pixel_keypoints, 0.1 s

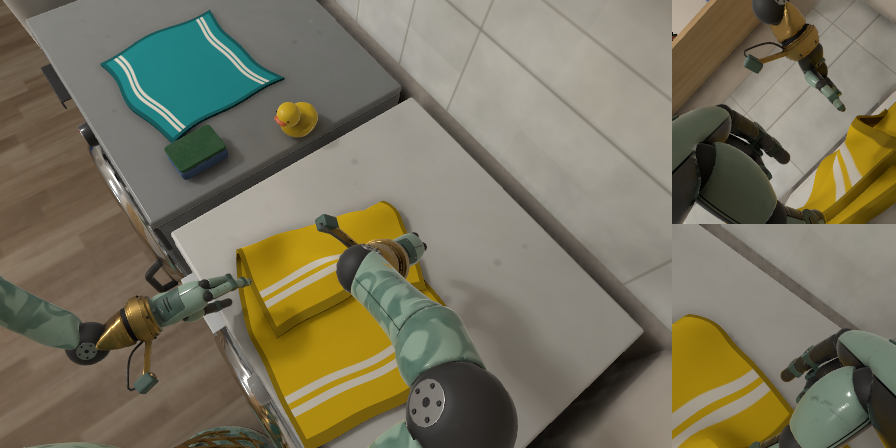R 84 55 686, -14 30 94, 89 -38 25, 45, tips 13 -1 105, 13 76 106, 5 37 63. L -152 104 675, 63 -4 77, -61 60 52, 29, tips 13 -10 104, 13 -68 105, 5 -37 62. Camera 710, 6 -44 -90

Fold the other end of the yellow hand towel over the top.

R550528511513573510553547508t500501501i500503500m500500500 L323622500389614502406586498t500501500m500500499
